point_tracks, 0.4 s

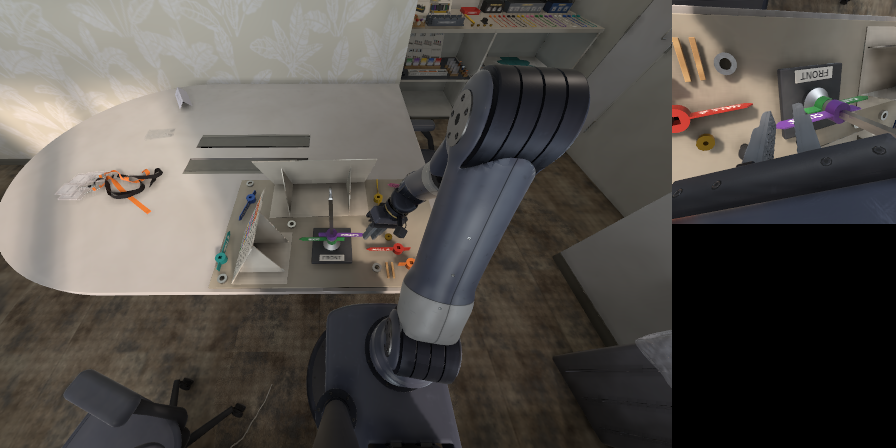R 111 37 728, -42 58 70, -87 -4 -49, 22. Base. Head 0 56. Camera 778, 0 -56 -83
0: (391.0, 211.7, 0.645)
1: (374.2, 234.5, 0.739)
2: (363.9, 234.2, 0.718)
base: (0.000, 0.000, 0.000)
head: (-0.002, 0.979)

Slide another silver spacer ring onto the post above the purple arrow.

0: (395.2, 215.2, 0.644)
1: (376.5, 238.4, 0.735)
2: (364.8, 234.5, 0.718)
